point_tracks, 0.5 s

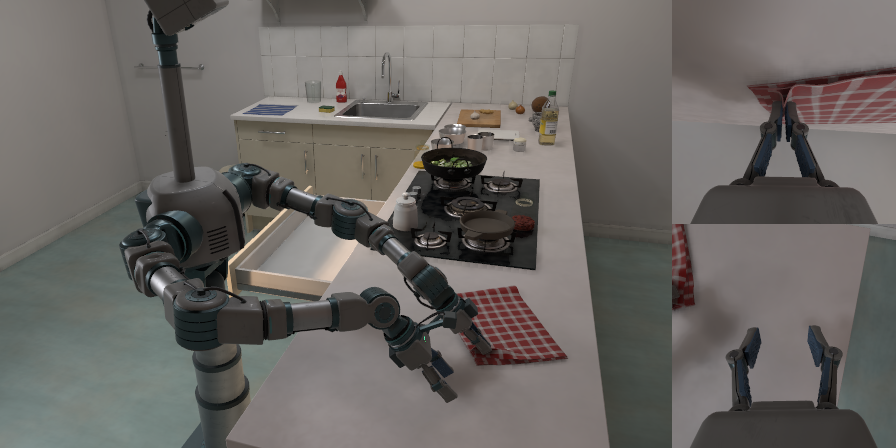R 219 311 1092, 65 71 27, -9 42 -90, 60. L 362 299 1360, 65 73 22, 16 -41 89, 3. Base. Camera 1792, -4 -91 -42
0: (409.0, 341.3, 1.060)
1: (444.4, 368.0, 1.129)
2: (448.2, 395.7, 1.056)
10: (453.6, 311.0, 1.334)
11: (482.6, 342.3, 1.370)
12: (483.3, 347.9, 1.350)
base: (0.000, 0.000, 0.000)

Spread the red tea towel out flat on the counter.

0: (409.3, 340.8, 1.061)
1: (444.6, 367.6, 1.129)
2: (448.4, 395.2, 1.057)
10: (458.9, 282.9, 1.367)
11: (486.7, 310.9, 1.414)
12: (489.0, 316.6, 1.391)
